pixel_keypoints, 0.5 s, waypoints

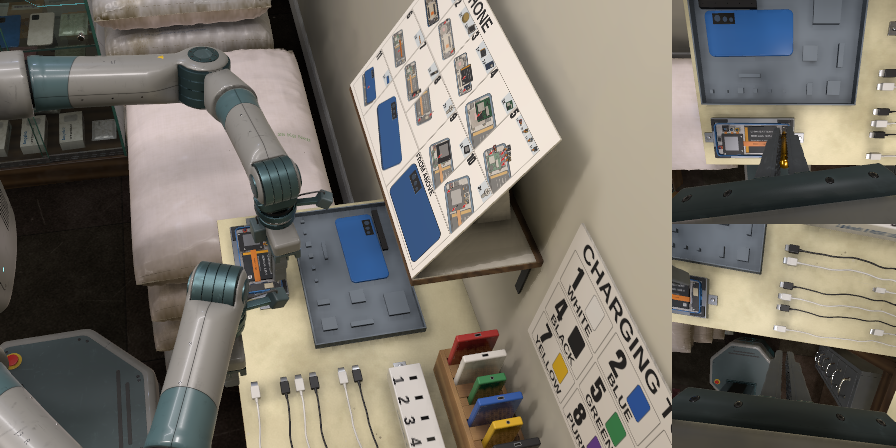R -172 248 1204, -5 61 79, 21 78 -59, 8. L -110 88 1396, -5 61 79, 34 75 -56, 10. Base. Camera 1219, 5 -62 -79

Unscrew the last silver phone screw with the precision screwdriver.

R390670500394710501396737499 L440511499437572503446564496 B500500500
